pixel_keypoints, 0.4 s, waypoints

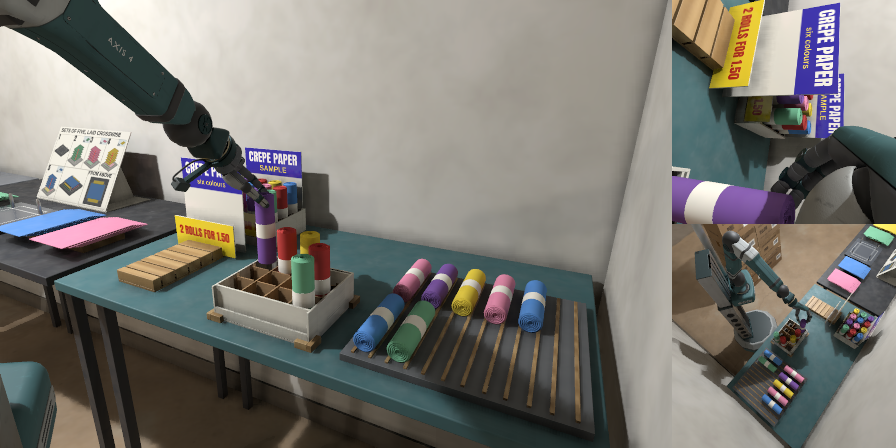R -153 -52 877, 62 66 42, -28 -32 91, 33, tips 16 22 124, 21 70 125, 4 71 125. Base. Camera 432, 0 -95 -32

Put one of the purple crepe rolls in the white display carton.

R384406505427472512425465497t501517496i500490498m501493498 B500500500
